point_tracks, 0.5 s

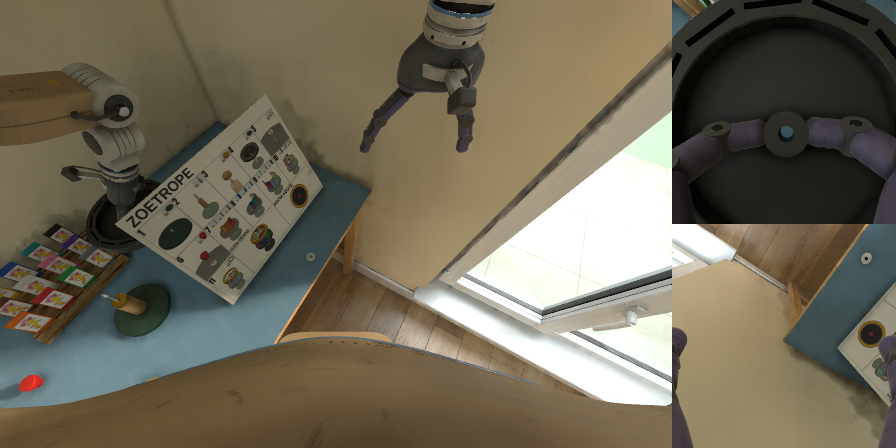R 118 -121 399, 0 50 86, -100 0 0, 126, tips 0 -74 146, 0 74 147. L -487 -23 620, -45 54 71, -25 -84 48, 19, tips 0 20 129, 0 -16 130. Base. Camera 1388, 0 -50 -87
0: (440.5, 61.4, 0.296)
1: (461.5, 143.1, 0.399)
2: (365.0, 143.4, 0.399)
3: (0.000, -0.074, 0.146)
4: (0.000, 0.074, 0.147)
10: (121.3, 179.9, 0.535)
11: (128.9, 206.7, 0.630)
12: (126.8, 220.4, 0.611)
13: (0.000, 0.020, 0.129)
14: (0.000, -0.016, 0.130)
base: (0.000, 0.000, 0.000)

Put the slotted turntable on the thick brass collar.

0: (440.3, 61.8, 0.296)
1: (461.3, 143.3, 0.400)
2: (364.9, 143.6, 0.400)
10: (72.9, 183.8, 0.486)
11: (90.4, 234.2, 0.553)
12: (99.8, 237.6, 0.549)
13: (0.000, 0.008, 0.123)
14: (0.000, 0.002, 0.120)
base: (0.000, 0.000, -0.001)
